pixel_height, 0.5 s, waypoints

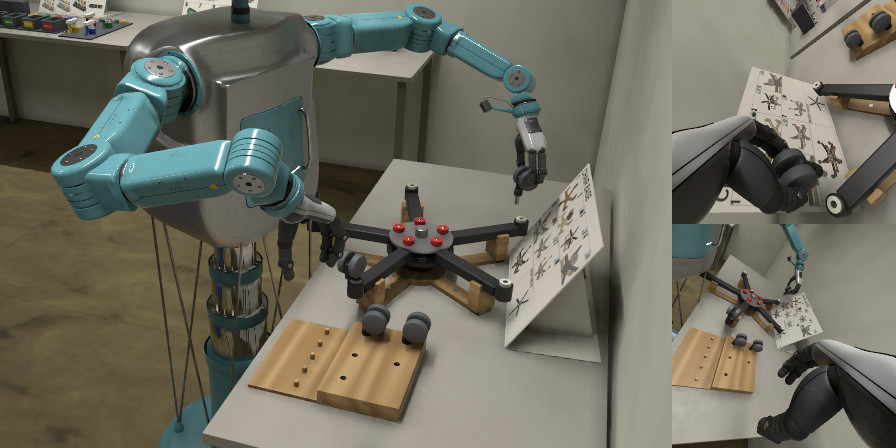R -29 576 990, 0 100 0, 76 0 65, 57, tips 15 11 124, 23 83 125, 7 83 125. L 466 710 1653, 7 100 7, -26 -5 96, 42, tips 16 -17 124, 24 -74 126, 7 -74 126. Base. Camera 941, 1 46 89, 100 -2 0

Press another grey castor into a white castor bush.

R308263365500500500499t499500500i501499500m500500500 L533185190501496498486t501479495i499512498m500511497 B499500500
